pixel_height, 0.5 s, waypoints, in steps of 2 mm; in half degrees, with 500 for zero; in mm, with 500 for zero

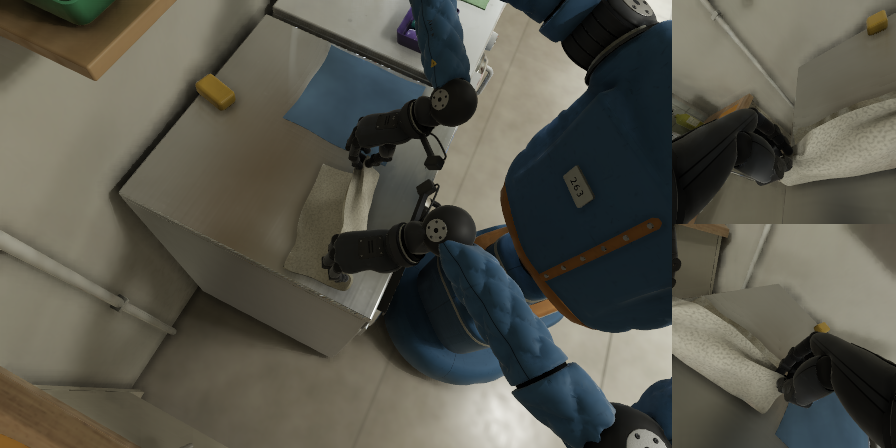R 128 680 426, 4 100 0, -97 4 24, 0, tips 17 46 120, 25 63 125, 6 60 124, -13 55 121. L 82 680 220, -6 100 0, 100 6 3, 0, tips 16 -42 121, 25 -58 125, 6 -58 125, -13 -51 121. Camera 1618, 9 92 39, 100 -9 0

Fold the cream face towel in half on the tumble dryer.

R354163455503500512500t504520490i498478491m500492496r500500500 L325257456499504505500t504474487i498519492m500510495r500499500
